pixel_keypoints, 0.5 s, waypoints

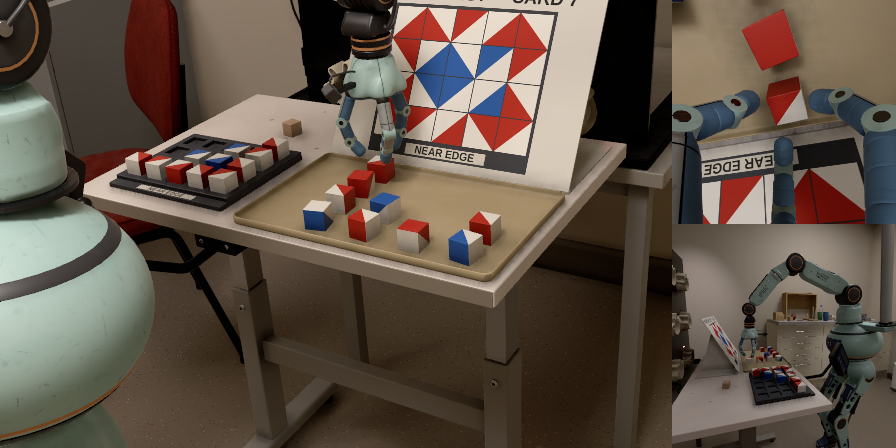R 68 -119 1402, 10 89 45, -24 -42 88, 45, tips 0 -30 147, 27 15 147, -26 15 147. Base. Camera 1312, -9 -89 -45

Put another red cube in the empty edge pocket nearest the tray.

R538296509550415510538394507t500500500i500500500m500500500 B500500500
